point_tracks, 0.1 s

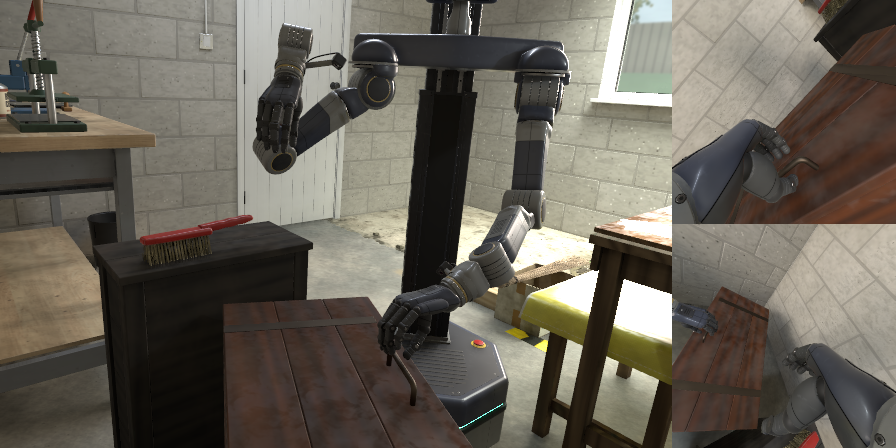R -100 -165 1016, -5 96 27, -14 26 -96, 83, tips 15 -3 124, 21 95 125, 4 97 125, -13 97 122, -28 97 106. L 111 225 899, -37 93 -4, 87 37 32, 32, tips 15 -23 124, 21 -70 125, 4 -70 125, -12 -71 122, -28 -72 109. Camera 505, 5 -96 -27
0: (287.9, 81.6, 0.984)
1: (291.9, 139.9, 1.065)
2: (279.9, 145.1, 0.967)
3: (0.015, -0.003, 0.124)
4: (0.021, 0.095, 0.125)
5: (0.004, 0.097, 0.125)
6: (-0.013, 0.097, 0.122)
7: (-0.028, 0.097, 0.106)
10: (420.4, 285.3, 0.904)
11: (408.0, 351.1, 0.907)
12: (384.2, 342.9, 0.891)
13: (0.015, -0.023, 0.124)
14: (0.021, -0.070, 0.125)
15: (0.004, -0.070, 0.125)
16: (-0.012, -0.071, 0.122)
17: (-0.028, -0.072, 0.109)

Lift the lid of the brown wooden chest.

0: (305.4, 85.8, 0.980)
1: (307.8, 145.3, 1.048)
2: (298.6, 148.6, 0.969)
3: (0.015, 0.009, 0.124)
4: (0.021, 0.084, 0.125)
5: (0.004, 0.085, 0.125)
6: (-0.012, 0.085, 0.122)
7: (-0.027, 0.090, 0.109)
10: (416.5, 294.4, 0.903)
11: (402.6, 359.7, 0.905)
12: (381.8, 352.7, 0.890)
13: (0.015, -0.029, 0.124)
14: (0.021, -0.065, 0.125)
15: (0.004, -0.064, 0.125)
16: (-0.012, -0.065, 0.122)
17: (-0.028, -0.066, 0.109)
